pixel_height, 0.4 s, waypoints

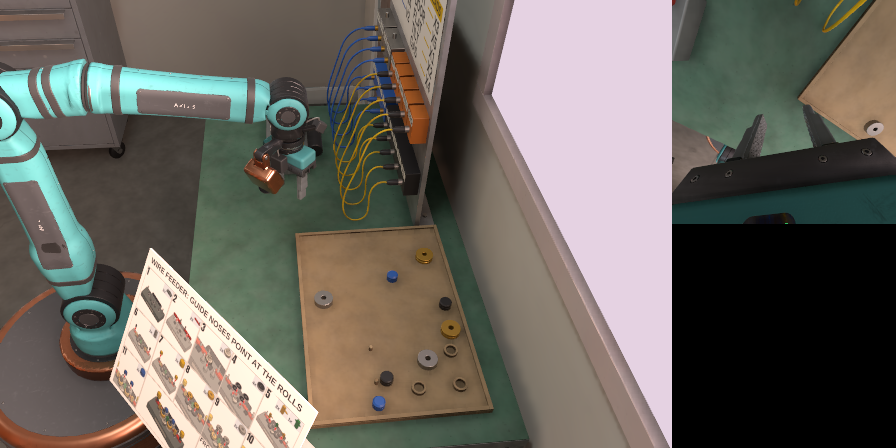R -86 888 993, 0 100 1, 81 1 -59, 52. Base. Camera 1018, 1 71 70, 100 -2 0

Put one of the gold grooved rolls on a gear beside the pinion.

R321218117499507500500 B500500500
